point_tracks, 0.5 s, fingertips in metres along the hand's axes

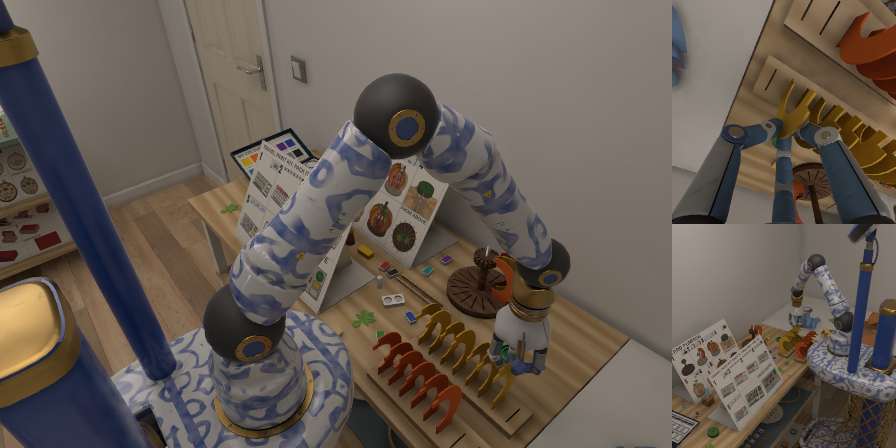R 317 255 807, 6 79 61, -60 -46 65, 0, tips 0 -9 146, 5 3 145, -6 3 145. Base. Camera 821, -6 -80 -60
0: (523.4, 319.9, 0.735)
1: (515.1, 367.4, 0.801)
2: (505.6, 360.1, 0.814)
3 thumb: (0.000, -0.009, 0.146)
4 index: (0.005, 0.003, 0.145)
5 middle: (-0.006, 0.003, 0.145)
base: (0.000, 0.000, 0.000)

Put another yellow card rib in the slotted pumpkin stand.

0: (524.9, 313.1, 0.726)
1: (525.9, 368.9, 0.779)
2: (497.7, 347.6, 0.818)
3 thumb: (0.000, 0.020, 0.125)
4 index: (-0.028, -0.016, 0.112)
5 middle: (0.027, -0.016, 0.114)
